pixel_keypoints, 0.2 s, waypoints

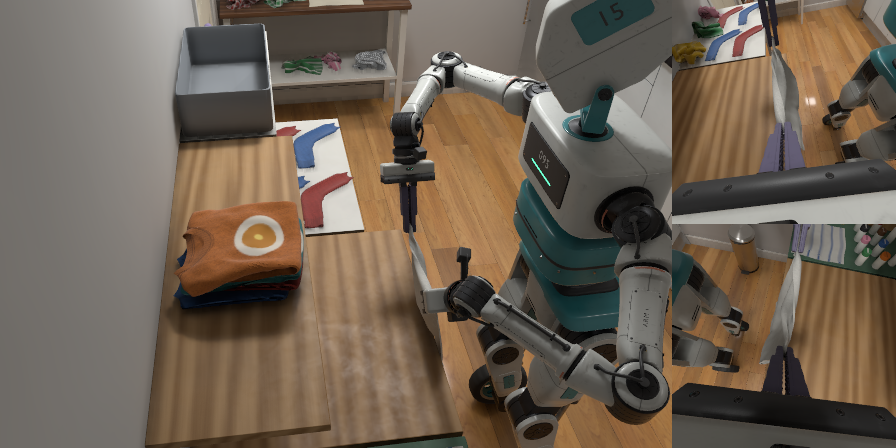R 187 8 1574, 6 98 20, -99 9 -12, 5. L 225 173 1385, -11 16 98, 99 -8 12, 4. Base. Camera 2006, 0 -75 -66

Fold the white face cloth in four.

R562440504569509503562509504 L604617504594619503586620504
